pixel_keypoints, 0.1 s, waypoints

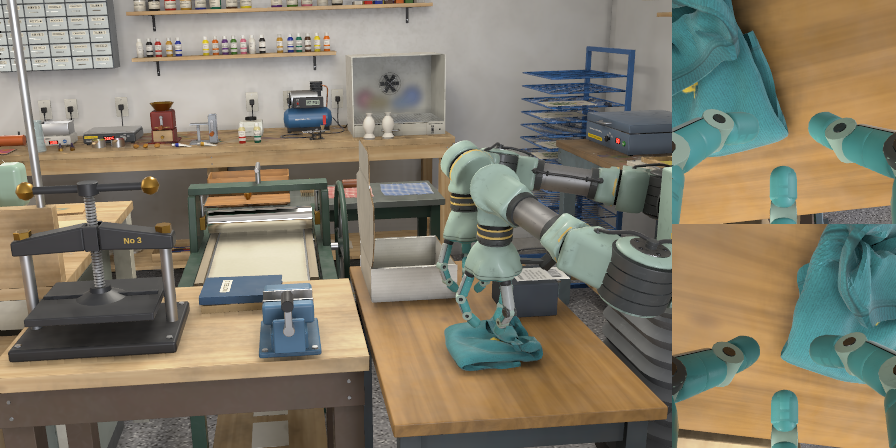R 260 118 1463, 4 98 20, -19 20 -96, 36, tips 0 -26 147, 23 13 147, -22 13 147. L 272 168 1281, 3 94 34, 34 31 -89, 36, tips 0 26 147, 22 -13 147, -22 -13 147. Base. Camera 622, -3 -96 -27

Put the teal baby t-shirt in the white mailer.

R619518495620600493620612493i500500500m500500500 L643562513647665516632644515i500500500m500500500 B500500500
